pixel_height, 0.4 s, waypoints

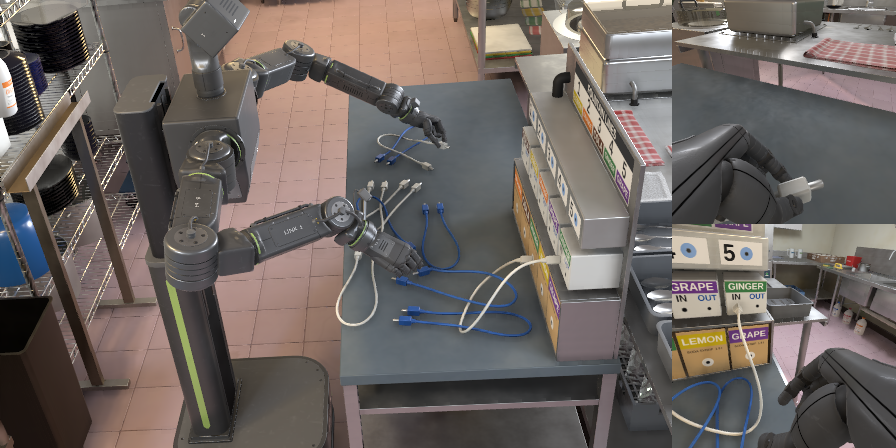R 65 966 1296, 37 82 43, 76 0 -65, 18, tips 12 18 105, 13 60 105, 6 37 62, -8 34 55, -18 33 50. L 210 1109 2056, 36 79 -51, -72 -12 -68, 3, tips 12 -29 104, 13 -52 105, 5 -38 53, -9 -35 47, -18 -35 43. Base. Camera 1178, -5 55 83, 100 9 0

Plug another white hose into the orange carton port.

R408261212500500500499t500500500i500500500m500500500r500500500l500500500 L441141075498497501497t506463477i509539473m500500500r500500500l500500500 B500500500
